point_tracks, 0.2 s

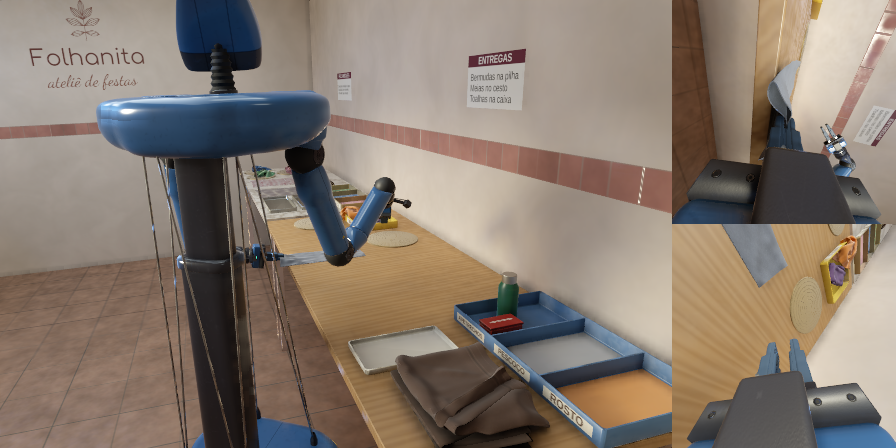R 193 -25 1914, 8 48 87, 3 -88 48, 18. L -237 142 2056, 96 6 29, 13 -96 -24, 3. Base. Camera 720, -4 -96 -28
0: (383.4, 201.3, 1.810)
1: (383.2, 221.0, 1.905)
2: (383.0, 212.8, 1.924)
10: (252.0, 254.8, 2.021)
11: (280.2, 253.4, 2.053)
12: (279.7, 258.4, 2.058)
base: (0.000, 0.000, 0.000)

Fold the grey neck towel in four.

10: (250.6, 250.3, 2.014)
11: (278.9, 250.8, 2.048)
12: (278.1, 255.3, 2.053)
